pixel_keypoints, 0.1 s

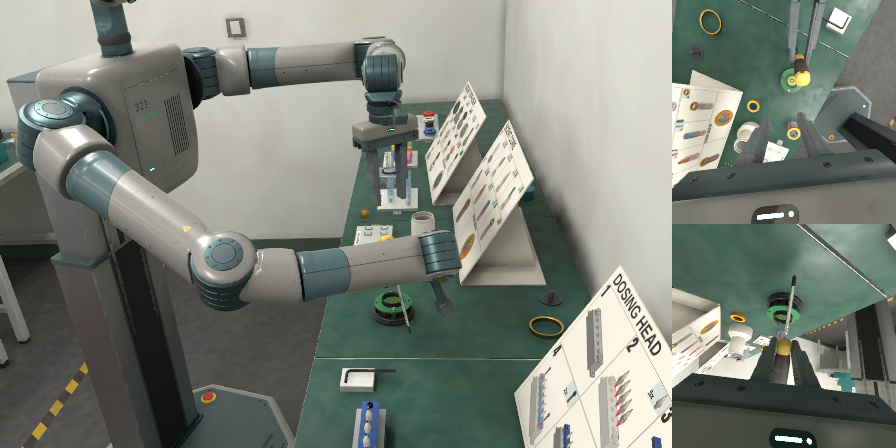R 121 109 1253, -17 23 96, -95 21 -21, 26. L 112 -60 1309, 9 90 43, -90 26 -36, 50. Base. Camera 780, -9 -90 -44

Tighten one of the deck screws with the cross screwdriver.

R551571494564552490546551502 L547357446538452441561435455 B500500500
